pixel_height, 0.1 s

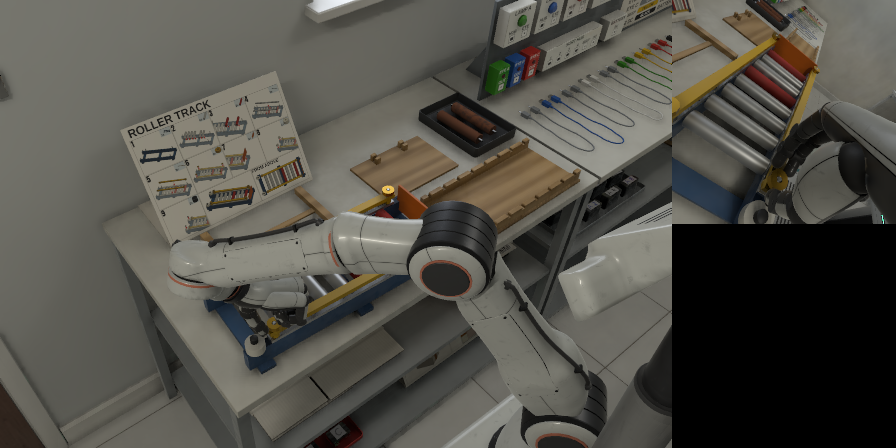R -121 993 747, 0 100 -1, 81 0 58, 28, tips 21 41 177, 33 91 178, 9 90 178, -14 57 92, -31 55 83. Base. Camera 1106, 0 70 72, 100 0 0

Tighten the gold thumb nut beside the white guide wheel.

R274321112501472500494t500503500i501499501m500498500r500500502l501500501 B500500500
